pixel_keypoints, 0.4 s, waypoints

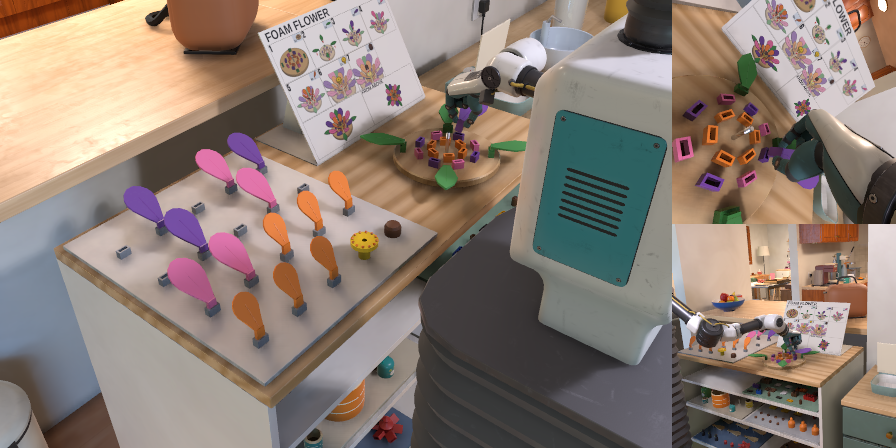R 274 -228 1489, 6 61 79, -81 -43 40, 4, tips 16 33 124, 16 59 125, 7 45 62, -10 43 56, -22 42 51. Base. Camera 774, -2 -81 -59

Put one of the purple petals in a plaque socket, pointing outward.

R626282499627345502620340500t501508498i501493498m500500500r500500500l501499501 B500499500
